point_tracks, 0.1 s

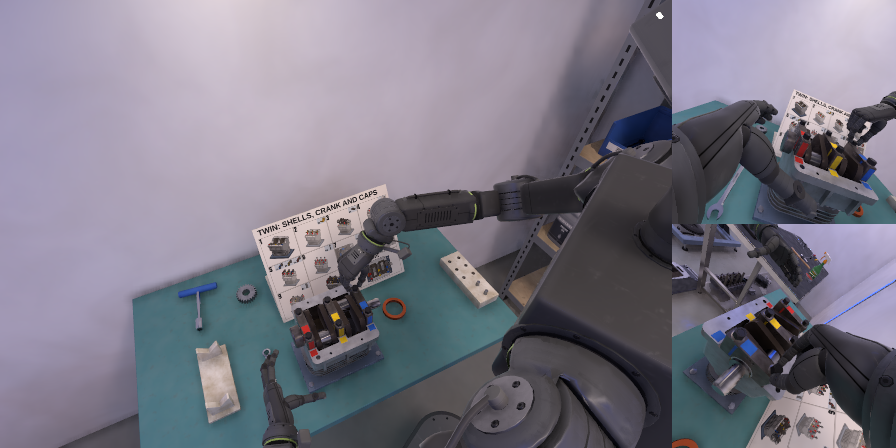R 46 153 894, 4 69 72, -85 40 -34, 6, tips 13 26 105, 13 53 105, 5 38 59, -9 35 52, -18 34 47. L -75 307 751, 52 -33 79, 79 54 -30, 81, tips 12 25 95, 18 -104 95, 3 -104 96, -10 -104 93, -24 -101 75. Base. Camera 976, -4 -70 -72
0: (353.5, 254.1, 0.808)
1: (358.1, 282.4, 0.899)
2: (349.2, 287.3, 0.890)
3: (0.013, 0.026, 0.105)
4: (0.013, 0.053, 0.105)
5: (0.005, 0.038, 0.059)
6: (-0.009, 0.035, 0.052)
7: (-0.018, 0.034, 0.047)
10: (259.1, 414.5, 0.656)
11: (317.7, 387.7, 0.736)
12: (280.9, 355.6, 0.766)
13: (0.012, 0.025, 0.095)
14: (0.018, -0.104, 0.095)
15: (0.003, -0.104, 0.096)
16: (-0.010, -0.104, 0.093)
17: (-0.024, -0.101, 0.075)
base: (0.000, 0.000, 0.000)

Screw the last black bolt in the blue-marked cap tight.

0: (353.5, 254.1, 0.808)
1: (358.5, 282.1, 0.899)
2: (348.8, 287.5, 0.890)
3: (0.008, 0.025, 0.104)
4: (0.018, 0.054, 0.105)
5: (0.005, 0.037, 0.058)
10: (259.1, 414.5, 0.657)
11: (317.7, 387.7, 0.736)
12: (280.8, 355.6, 0.766)
13: (0.013, 0.026, 0.094)
15: (0.004, -0.105, 0.096)
17: (-0.024, -0.100, 0.076)
